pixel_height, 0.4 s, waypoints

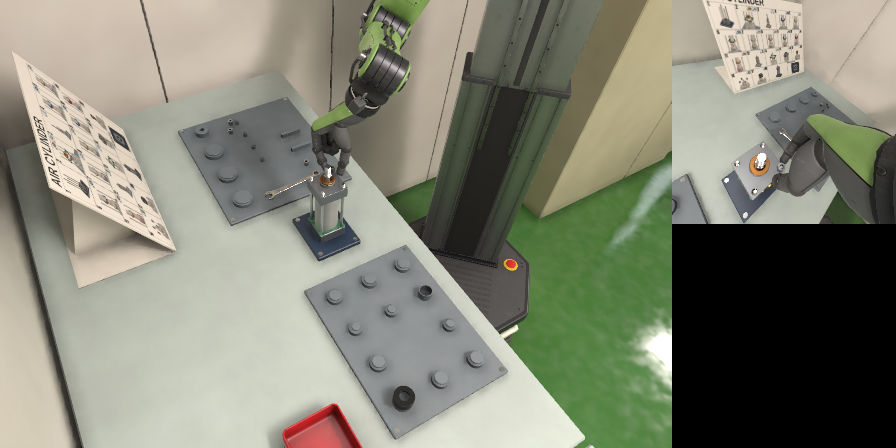R 17 725 745, 7 94 -33, -81 25 53, 8, tips 15 31 125, 15 64 126, 7 44 74, -10 41 66. Base. Camera 881, 2 77 64, 100 -3 0

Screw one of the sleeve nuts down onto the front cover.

R331166158511448508500t500500500i500500500m500500500r500500500 B500500500
